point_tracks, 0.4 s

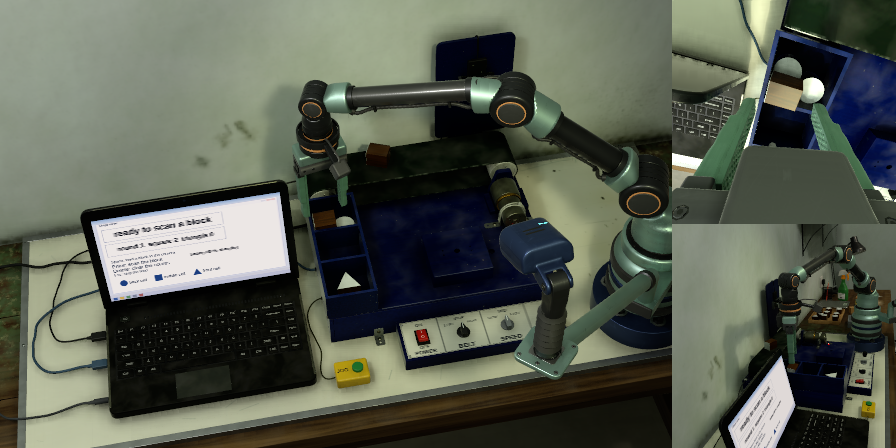R -20 -35 1898, 5 67 74, 94 -29 20, 55. Camera 1482, -5 -67 -74
0: (318.6, 151.7, 1.810)
1: (302.2, 209.0, 1.891)
2: (343.7, 196.3, 1.906)

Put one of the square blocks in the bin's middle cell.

0: (317.6, 152.3, 1.813)
1: (300.1, 206.5, 1.899)
2: (343.7, 199.8, 1.905)
